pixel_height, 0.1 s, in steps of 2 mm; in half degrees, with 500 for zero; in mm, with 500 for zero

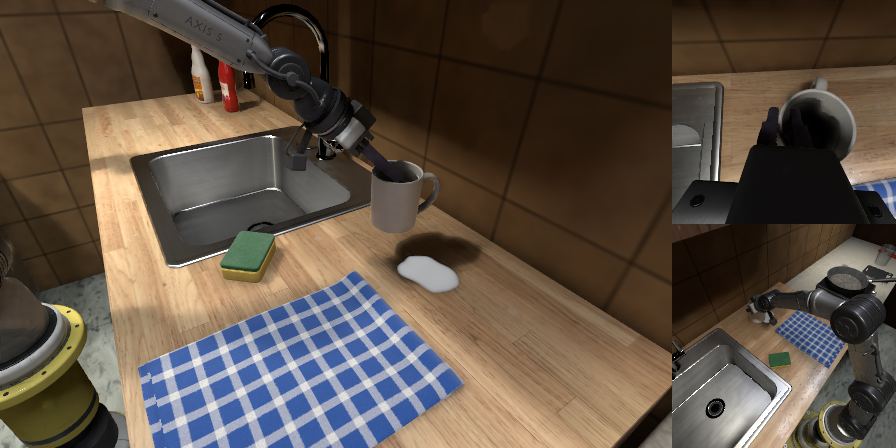R 93 272 558, 66 71 26, 37 0 -93, 13. Camera 1320, 0 56 83, 100 0 0

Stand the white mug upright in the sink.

R372165525500493500495
